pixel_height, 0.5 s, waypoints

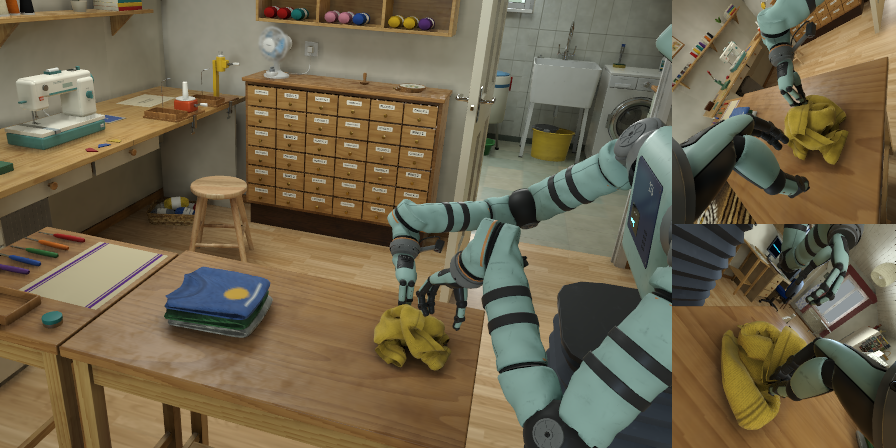R 179 643 1044, -3 98 -21, -15 -21 -97, 0, tips 12 31 106, 19 41 105, 5 43 106. L 222 552 878, 3 100 -4, 62 -5 -78, 50, tips 12 -8 104, 18 -71 106, 3 -71 105. Base. Camera 689, 2 40 92, 100 -5 0

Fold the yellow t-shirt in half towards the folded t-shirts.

R404299067500508501500t503527488i495484491m499492496 L442315138500500500501t499500500i500500500m500500500 B500500500
